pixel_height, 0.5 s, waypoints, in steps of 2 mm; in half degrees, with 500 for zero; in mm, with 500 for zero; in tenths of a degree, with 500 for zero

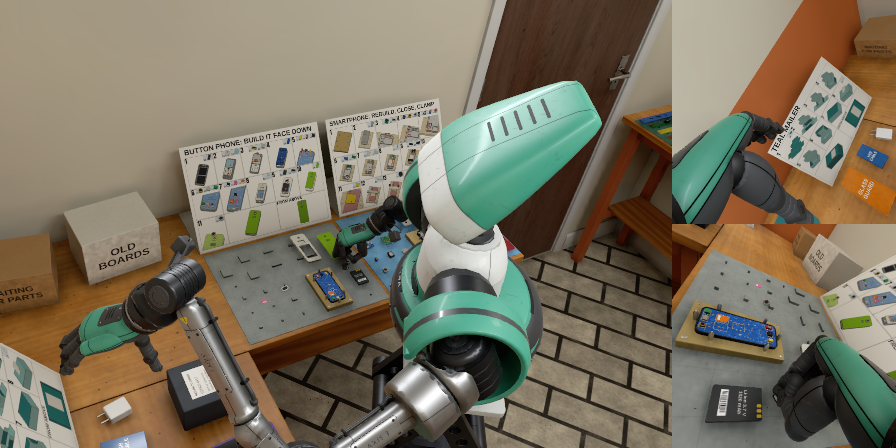R 158 1264 1314, -11 98 -16, -99 -13 -9, 0, tips 21 44 80, 18 45 124, 6 43 75, -10 40 66, -22 39 59. L -243 806 600, 0 100 0, 100 0 -9, 96, tips 15 12 123, 21 -106 124, 4 -106 125, -13 -107 122, -28 -104 102. Base. Camera 2098, 7 64 76, 99 -11 0

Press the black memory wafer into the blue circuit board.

R348265417500495499500t500500500i499502501m500500500r500500501l500500501 L115358646 B500500501
